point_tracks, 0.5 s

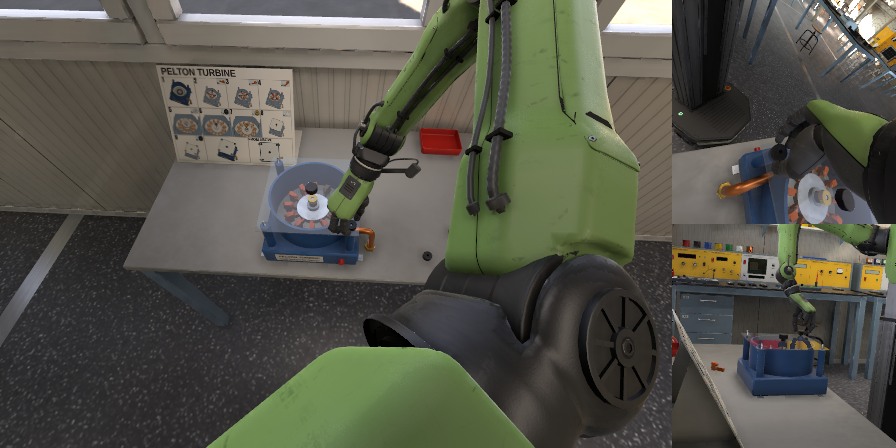R 34 -2 673, 5 45 89, -70 65 -29, 27, tips 15 24 125, 26 66 126, 6 67 125, -10 43 56. Base. Head -37 57. Camera 744, 0 -54 -84
0: (349.2, 194.5, 0.566)
1: (356.3, 215.8, 0.680)
2: (342.4, 228.9, 0.666)
3: (0.015, 0.024, 0.125)
4: (0.026, 0.066, 0.126)
5: (0.006, 0.067, 0.125)
6: (-0.010, 0.043, 0.056)
base: (0.000, 0.000, 0.000)
head: (-0.651, 1.001)

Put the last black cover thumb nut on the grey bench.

0: (349.4, 194.5, 0.566)
1: (358.6, 214.4, 0.681)
2: (340.3, 230.6, 0.664)
3: (0.015, 0.019, 0.124)
4: (0.024, 0.074, 0.126)
5: (0.006, 0.074, 0.125)
6: (-0.010, 0.040, 0.066)
